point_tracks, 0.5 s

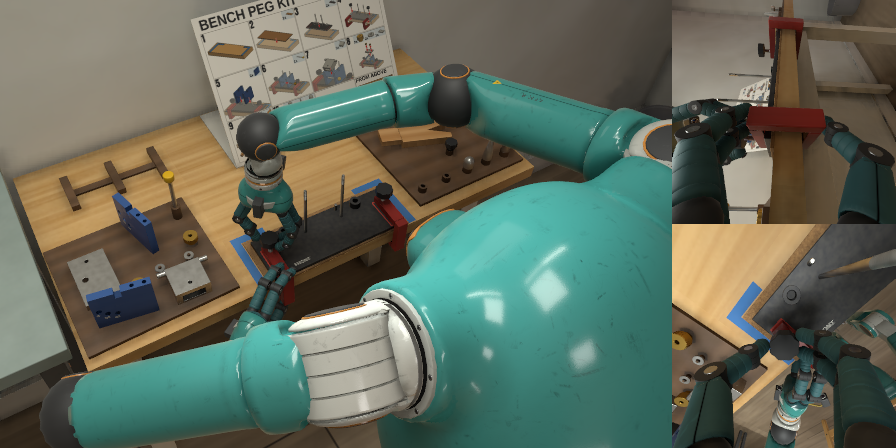R -118 23 1130, -3 65 76, 97 19 -12, 29, tips 0 -25 146, 12 21 146, -12 22 147. L -92 112 1149, 44 -66 60, -3 66 75, 70, tips 0 46 145, 12 -42 147, -12 -41 147. Base. Camera 934, 3 -66 -75
0: (264.2, 189.0, 1.039)
1: (254.8, 233.3, 1.133)
2: (281.4, 238.5, 1.127)
3: (0.000, -0.025, 0.146)
4: (0.012, 0.021, 0.146)
5: (-0.012, 0.022, 0.147)
10: (248.5, 337.6, 1.076)
11: (284.2, 300.2, 1.183)
12: (282.7, 270.4, 1.115)
13: (0.000, 0.046, 0.145)
14: (0.012, -0.042, 0.147)
15: (-0.012, -0.041, 0.147)
base: (0.000, 0.000, 0.000)

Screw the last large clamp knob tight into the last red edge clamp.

0: (265.3, 188.0, 1.040)
1: (267.1, 228.6, 1.141)
2: (270.5, 241.4, 1.122)
3: (0.000, -0.009, 0.140)
4: (0.012, 0.010, 0.143)
5: (-0.012, 0.010, 0.144)
10: (248.6, 337.4, 1.076)
11: (284.2, 297.6, 1.177)
12: (283.0, 272.7, 1.120)
13: (0.000, 0.020, 0.142)
14: (0.012, -0.026, 0.145)
15: (-0.012, -0.025, 0.145)
